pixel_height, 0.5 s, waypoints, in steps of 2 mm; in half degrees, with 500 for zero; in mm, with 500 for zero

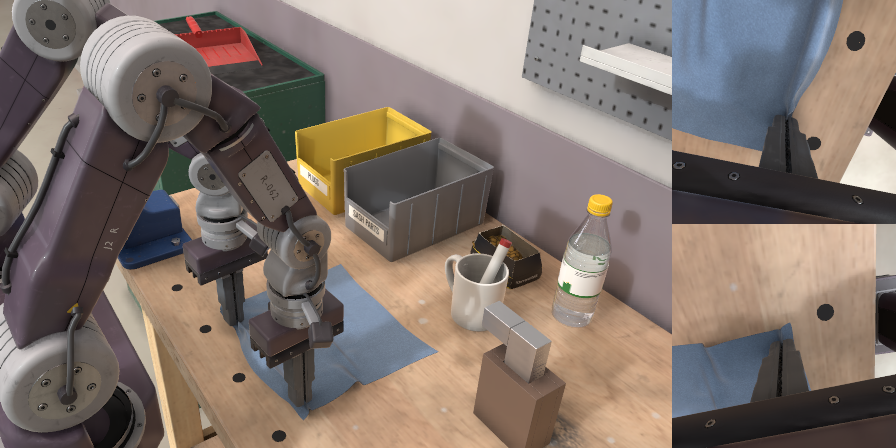R -46 681 624, 0 100 0, -80 0 -59, 2. L -156 680 782, 0 100 0, -80 0 -60, 2. Camera 1582, 0 55 84, 100 0 0

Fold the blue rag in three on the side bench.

R290395452500504500498 L229313452500504500501
